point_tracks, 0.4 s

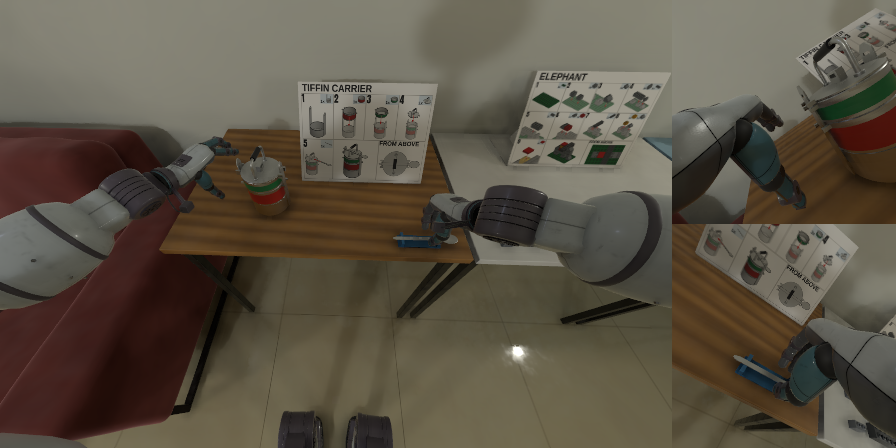R 258 23 608, 0 59 81, 3 -81 59, 29, tips 21 33 153, 30 83 154, 6 83 154. L -339 -160 692, 19 4 98, -26 97 1, 119, tips 22 14 151, 29 -128 154, 5 -130 155. Base. Head 3 54. Camera 560, 0 -59 -81
0: (448.5, 202.1, 0.511)
1: (432.2, 239.1, 0.594)
2: (428.2, 224.0, 0.622)
3: (0.021, 0.033, 0.153)
4: (0.030, 0.083, 0.154)
5: (0.006, 0.083, 0.154)
10: (193.8, 158.7, 0.574)
11: (219.4, 193.0, 0.693)
12: (230.8, 149.5, 0.691)
13: (0.022, 0.014, 0.151)
14: (0.029, -0.128, 0.154)
15: (0.005, -0.130, 0.155)
base: (0.000, 0.000, 0.000)
head: (0.051, 0.942)

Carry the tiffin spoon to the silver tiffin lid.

0: (443.2, 206.8, 0.525)
1: (428.4, 242.3, 0.608)
2: (424.6, 227.4, 0.637)
3: (0.021, 0.033, 0.154)
5: (0.006, 0.082, 0.155)
10: (193.8, 158.7, 0.574)
11: (219.4, 193.0, 0.693)
12: (230.9, 149.5, 0.692)
14: (0.029, -0.130, 0.154)
15: (0.005, -0.131, 0.155)
